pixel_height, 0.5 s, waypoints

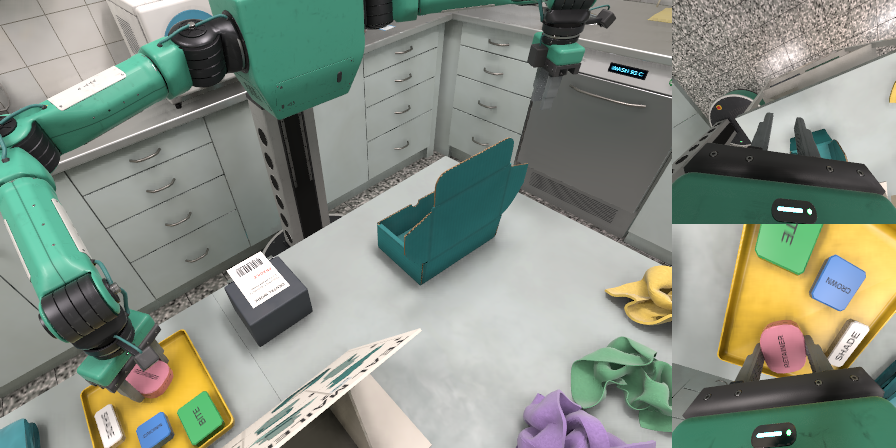R -384 607 295, 0 100 0, -32 0 -95, 57. L 400 403 769, 0 100 0, 6 0 -100, 32. Camera 625, -7 68 73, 100 10 0

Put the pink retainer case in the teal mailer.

R136355080500496500493 L541098222
